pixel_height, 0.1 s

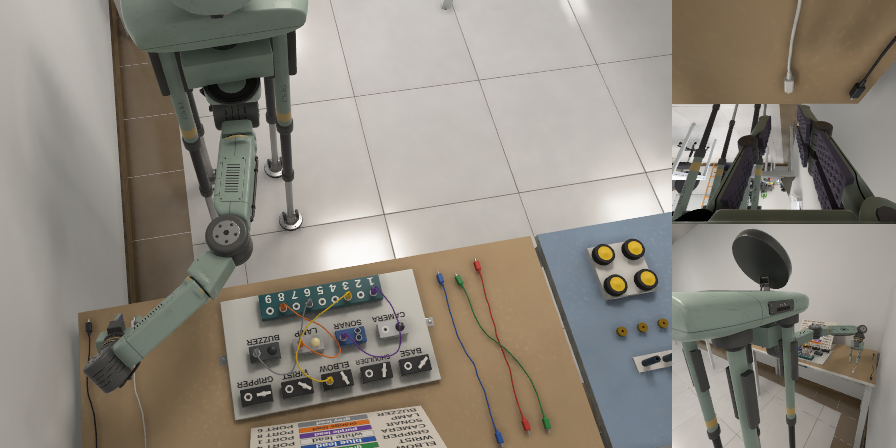R -418 1442 355, -11 80 59, -98 0 -18, 30. Base. Camera 1533, 5 92 40, 100 -6 0

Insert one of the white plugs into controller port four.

R127324080505500501500 B500500500
